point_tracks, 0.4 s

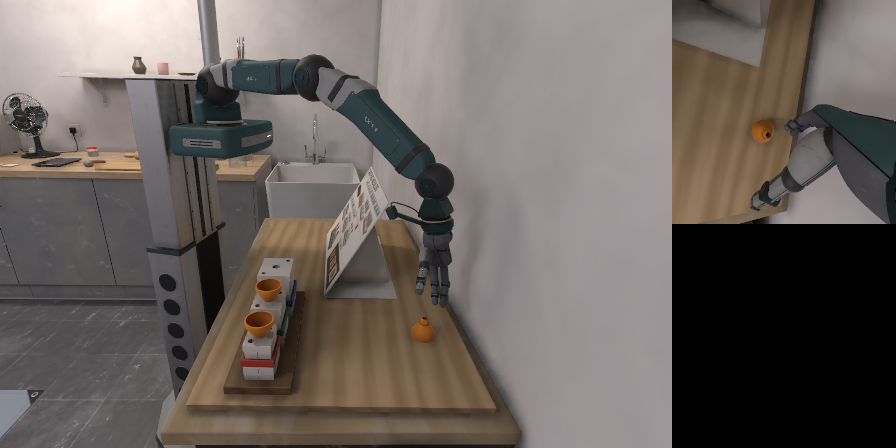R 197 150 744, -22 94 -27, 53 35 77, 96, tips 16 -12 123, 21 105 124, 4 107 125. Base. Camera 528, 2 -93 -36
0: (436.7, 240.0, 0.777)
1: (419.1, 288.4, 0.700)
2: (436.9, 299.2, 0.789)
3: (0.016, -0.012, 0.123)
4: (0.021, 0.105, 0.124)
5: (0.004, 0.107, 0.125)
base: (0.000, 0.000, 0.000)

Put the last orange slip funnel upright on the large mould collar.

0: (442.4, 241.1, 0.769)
1: (413.0, 288.7, 0.711)
2: (445.1, 301.2, 0.779)
